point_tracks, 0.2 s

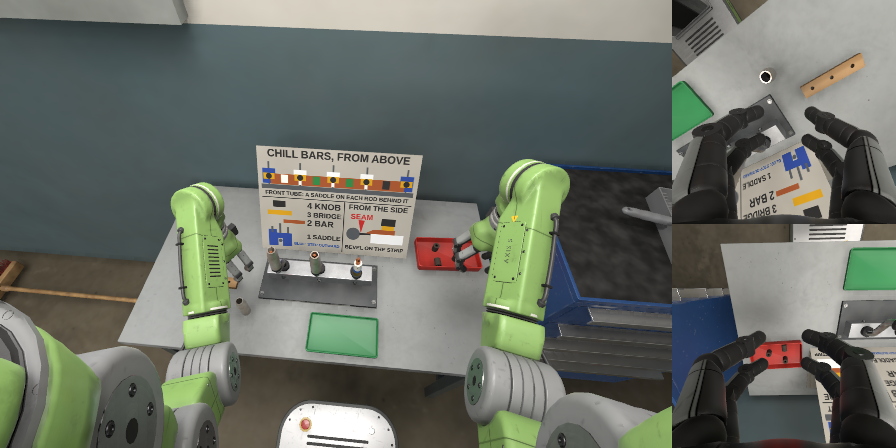R 317 85 702, 0 57 82, -100 -7 5, 39, tips 18 -27 146, 18 28 146, -18 28 147, -18 -27 146. L -268 109 808, 0 58 82, -80 -49 35, 44, tips 19 30 146, 18 -30 147, -18 -30 147, -18 30 147. Base. Head 5 55. Camera 1666, 0 -57 -82
0: (496.9, 231.3, 0.604)
1: (487.5, 261.4, 0.701)
2: (461.1, 259.5, 0.704)
3: (0.018, -0.027, 0.146)
4: (0.018, 0.028, 0.146)
5: (-0.018, 0.028, 0.147)
6: (-0.018, -0.027, 0.146)
10: (218.2, 240.4, 0.710)
11: (224.2, 258.1, 0.819)
12: (241.0, 271.4, 0.797)
13: (0.019, 0.030, 0.146)
14: (0.018, -0.030, 0.147)
15: (-0.018, -0.030, 0.147)
16: (-0.018, 0.030, 0.147)
base: (0.000, 0.000, 0.000)
head: (0.086, 0.959)

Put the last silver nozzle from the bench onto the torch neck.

0: (496.9, 231.3, 0.604)
1: (487.5, 261.4, 0.701)
2: (461.0, 259.5, 0.704)
3: (0.018, -0.026, 0.146)
6: (-0.018, -0.028, 0.146)
10: (218.1, 246.9, 0.718)
11: (222.9, 264.8, 0.826)
12: (241.8, 275.7, 0.807)
16: (-0.018, 0.031, 0.147)
head: (0.087, 0.959)
